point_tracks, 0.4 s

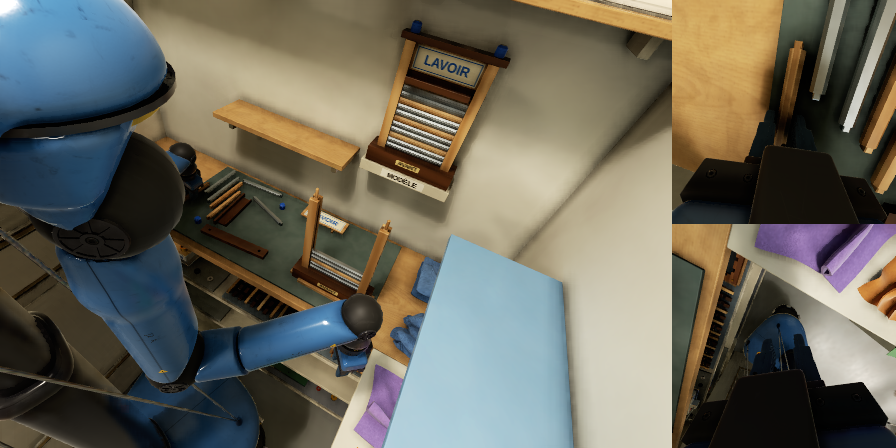R 11 318 705, -15 70 70, 21 72 -67, 26. L -538 -112 1145, -29 45 84, 81 59 -4, 24. Base. Camera 1696, 15 -70 -70
0: (349.7, 340.0, 0.621)
1: (337.6, 352.6, 0.721)
2: (342.0, 373.3, 0.690)
10: (185.5, 173.5, 1.044)
11: (194.1, 196.2, 1.144)
12: (184.6, 189.1, 1.146)
base: (0.000, 0.000, 0.000)

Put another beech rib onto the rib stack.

0: (349.8, 339.8, 0.621)
1: (337.7, 352.4, 0.721)
2: (342.1, 373.1, 0.690)
10: (185.7, 173.6, 1.045)
11: (191.6, 194.3, 1.145)
12: (187.3, 191.1, 1.146)
